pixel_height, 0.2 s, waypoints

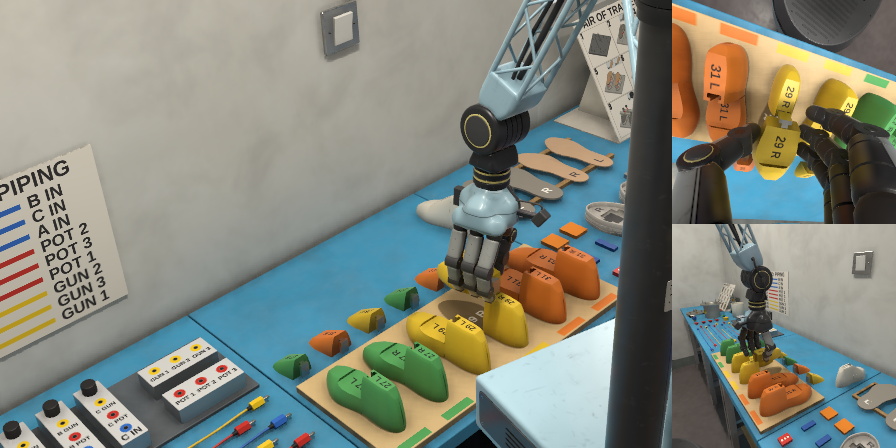R 169 948 1323, -7 99 -7, -59 -10 -80, 48, tips 0 -43 175, 30 37 178, 0 28 183, -30 28 182. Camera 1067, -5 53 85, 100 9 0

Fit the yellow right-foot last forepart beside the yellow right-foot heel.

R484277116500500500486t500519496i500500500m500486497r500487497
